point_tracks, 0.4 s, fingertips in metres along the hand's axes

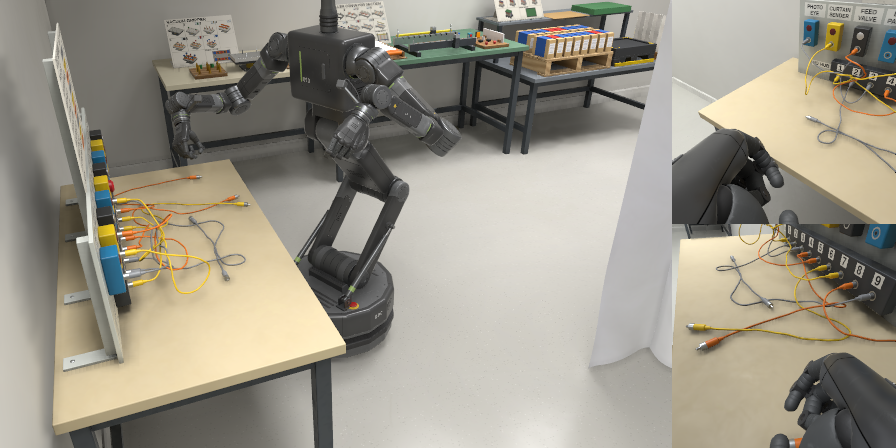R -494 -242 2112, 55 79 29, -29 50 -81, 12, tips 17 28 106, 17 66 107, 7 43 74, -10 40 66, -21 39 60. L -26 -200 1706, -54 67 51, 24 -46 85, 11, tips 17 -28 107, 17 -66 108, 7 -43 74, -10 -41 66, -21 -40 59. Base. Camera 880, -2 -88 -48
0: (177.8, 128.5, 2.078)
1: (200.6, 154.4, 2.125)
2: (196.3, 158.0, 2.099)
3 thumb: (0.017, 0.028, 0.106)
4 index: (0.017, 0.066, 0.107)
5 middle: (0.007, 0.043, 0.074)
6 ring: (-0.010, 0.040, 0.066)
7 little: (-0.021, 0.039, 0.060)
10: (348.6, 123.3, 1.644)
11: (327.5, 152.5, 1.719)
12: (324.7, 156.4, 1.693)
13 thumb: (0.017, -0.028, 0.107)
14 index: (0.017, -0.066, 0.108)
15 middle: (0.007, -0.043, 0.074)
16 ring: (-0.010, -0.041, 0.066)
17 little: (-0.021, -0.040, 0.059)
base: (0.000, 0.000, 0.000)

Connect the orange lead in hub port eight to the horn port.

0: (160.4, 141.1, 2.061)
1: (184.1, 164.4, 2.129)
2: (183.0, 167.8, 2.102)
4 index: (0.017, 0.066, 0.108)
5 middle: (0.007, 0.044, 0.074)
7 little: (-0.021, 0.040, 0.059)
10: (348.3, 123.6, 1.644)
11: (327.2, 152.7, 1.719)
12: (324.4, 156.6, 1.692)
13 thumb: (0.018, -0.027, 0.106)
16 ring: (-0.010, -0.040, 0.067)
